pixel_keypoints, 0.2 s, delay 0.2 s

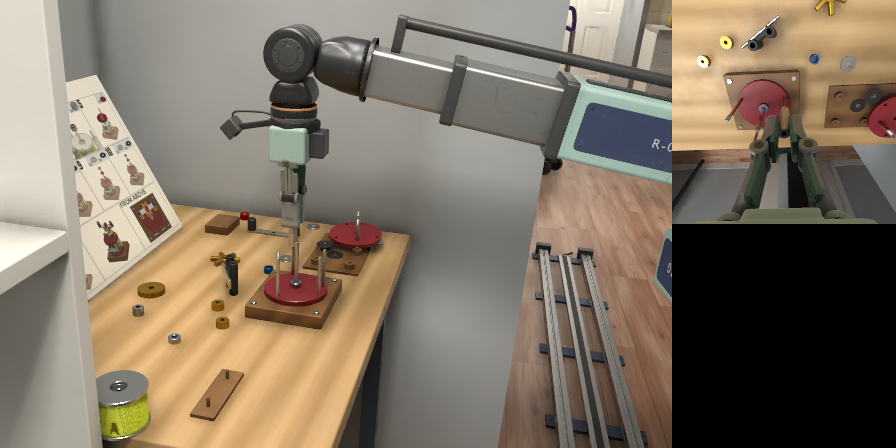R -62 -13 967, -3 93 36, 24 -34 91, 11. Base. Camera 466, 4 -93 -36

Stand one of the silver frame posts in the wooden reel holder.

R457375504453501506459491502 B500500500
